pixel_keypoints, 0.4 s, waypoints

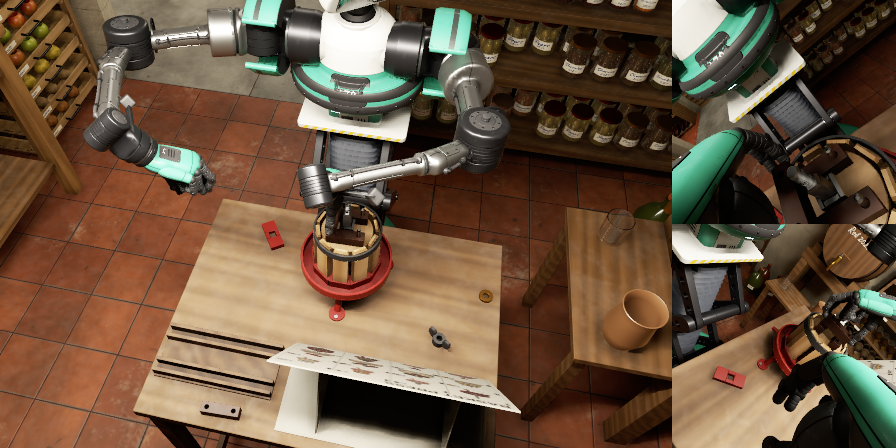R -301 -75 1137, 0 59 81, 99 -11 8, 31, tips 15 24 125, 24 70 126, 7 70 125, -10 40 66, -21 39 60. L -5 -28 1129, -2 59 81, -18 79 -58, 75, tips 15 2 125, 24 -89 125, 6 -89 125, -10 -43 56, -22 -42 51. Base. Camera 1146, 0 -59 -81

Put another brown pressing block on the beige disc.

R342385501342447501369443501t500499500i500500500m500500500r500500500l500500500 L498425508493506511500460503t500485502i499508500m500508500r500500500l501501501 B500500500
